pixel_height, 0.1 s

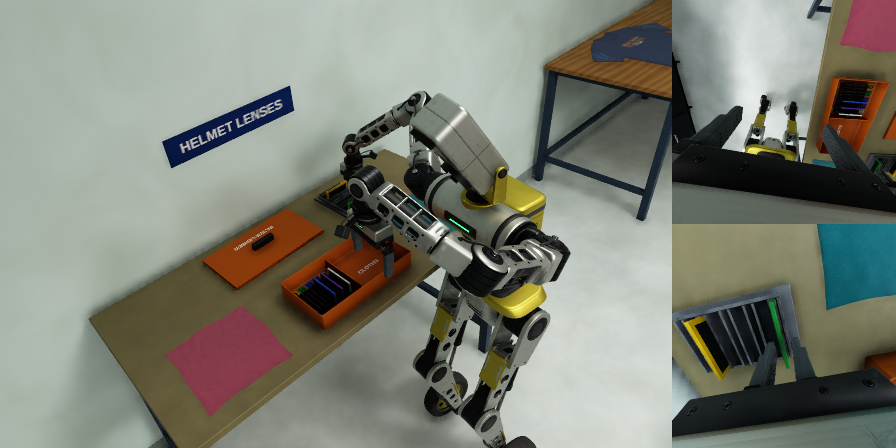R -48 1131 1662, 0 100 0, 68 0 -74, 22. L -6 815 924, 0 100 0, -54 0 84, 110. Base. Camera 1215, -7 61 79, 99 11 0

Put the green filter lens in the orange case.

R355196063500501500500 L372257400
